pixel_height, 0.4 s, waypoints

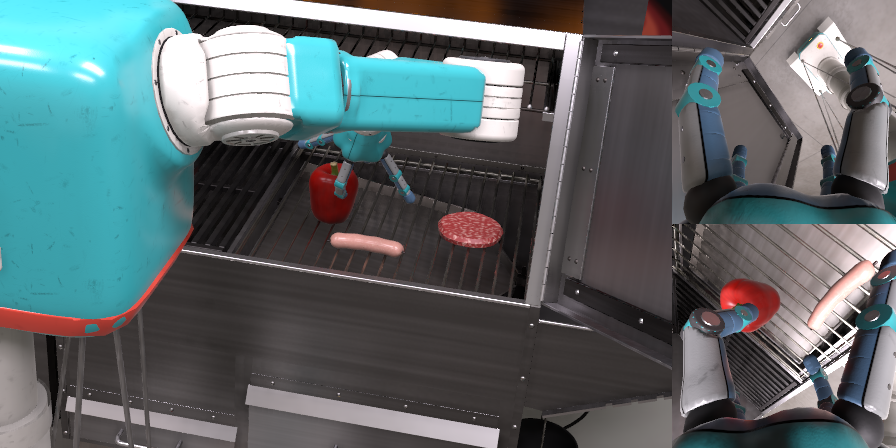R 73 716 1555, -6 89 46, -46 39 -80, 66, tips 0 -40 123, 93 0 112, 0 39 123, -93 0 111. L -341 536 1468, 0 100 0, 98 0 -21, 126, tips 0 73 123, 73 0 123, 0 -73 123, -73 0 123. Camera 1079, 3 46 89, 100 -6 0

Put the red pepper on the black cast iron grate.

R342151386511518513501t500501501i503500497m500500500r497500497 L064064544500500500500
